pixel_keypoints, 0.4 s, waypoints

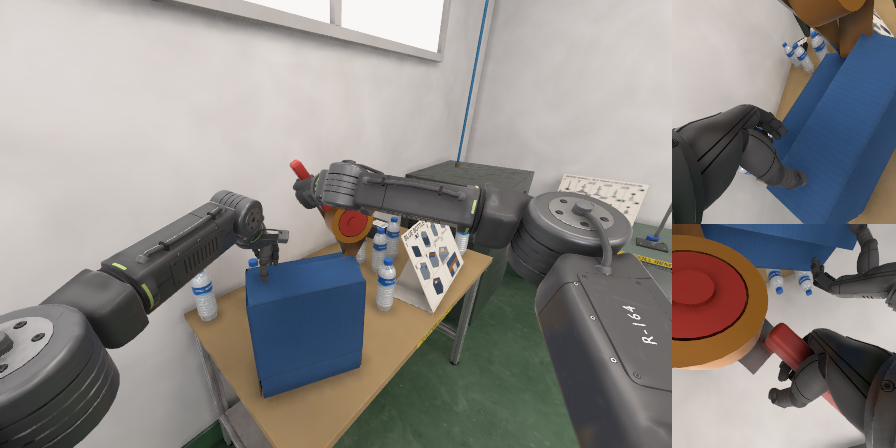R -43 -92 634, 5 -52 85, -78 52 36, 0, tips 9 16 104, 17 29 83, 4 24 68, -7 21 69, -17 28 73. L -152 103 618, 0 91 41, -6 41 -91, 56, tips 13 -5 105, 17 -73 105, 4 -74 105, -10 -74 102, -23 -76 92. Base. Head -23 24. Camera 684, 0 -91 -41

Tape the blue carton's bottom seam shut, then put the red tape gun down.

R481473511492434507483444511t500505500i500498498m500501498r500498497l504496494 L424493506424580500436551510t500499499i500500500m500500500r500500500l500500500 B500500500
